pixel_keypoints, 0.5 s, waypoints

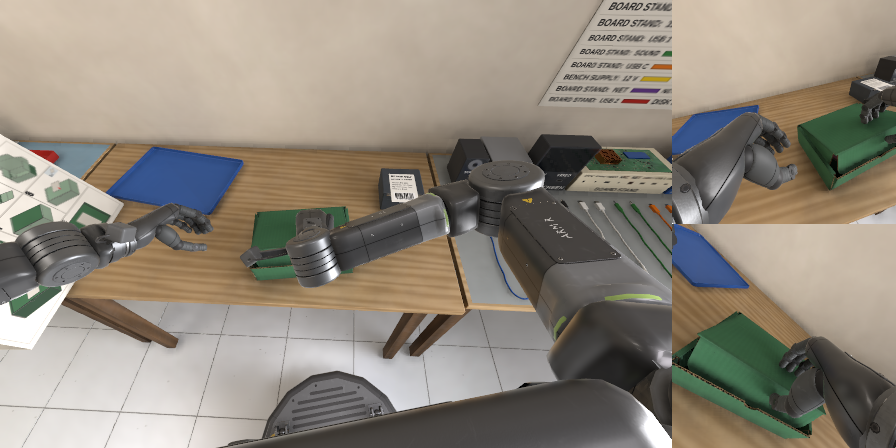R -62 40 624, -2 43 90, -9 -90 42, 43, tips 14 18 125, 21 75 125, 4 77 125, -13 75 122, -27 78 110. L -284 28 576, 50 41 76, 1 88 -48, 26, tips 15 -26 125, 21 -67 125, 4 -67 125, -13 -68 121, -28 -70 109. Base. Head -9 51. Camera 1414, 0 -61 -79

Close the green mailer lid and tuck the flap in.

R468492508473543507472511503t501500500i500503501m500499500r500503500l500502500 L309480500365531502370506497t501500500i500500500m500500500r500500500l500500500 B500500500 E501500
